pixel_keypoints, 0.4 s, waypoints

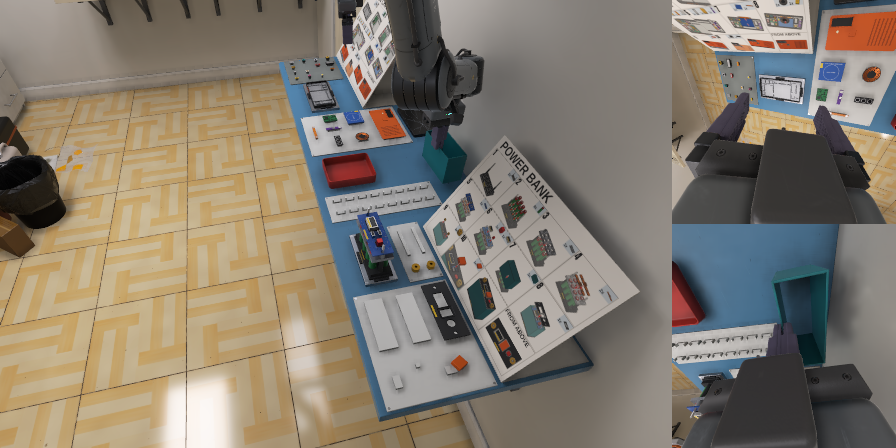R 282 -225 1157, 1 68 73, 96 -21 19, 2. L 32 -591 1247, 4 38 92, 4 92 -38, 94. Base. Camera 1622, 0 -68 -73

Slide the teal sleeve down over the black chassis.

R588310360578373377582372376 L509153500
